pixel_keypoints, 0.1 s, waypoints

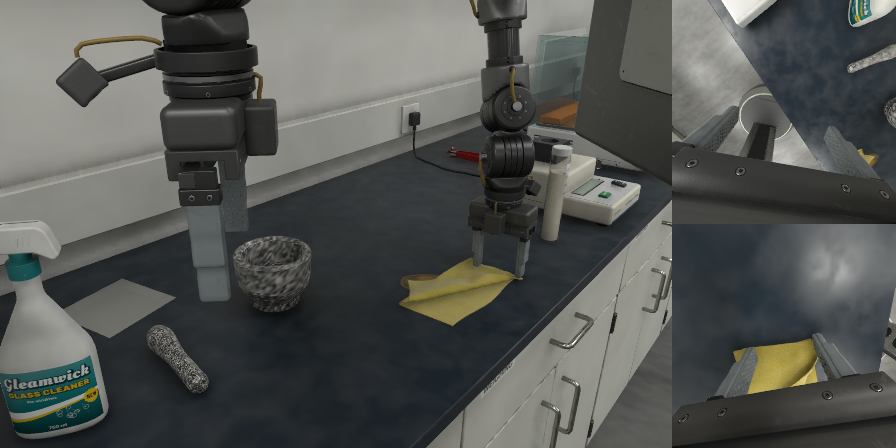R 303 76 1029, 3 93 37, 78 21 -59, 71. L -87 18 437, 1 92 39, -4 -39 92, 110. Camera 1293, -1 -92 -39

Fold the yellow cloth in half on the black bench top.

R669471496641552498690571494 L375303501
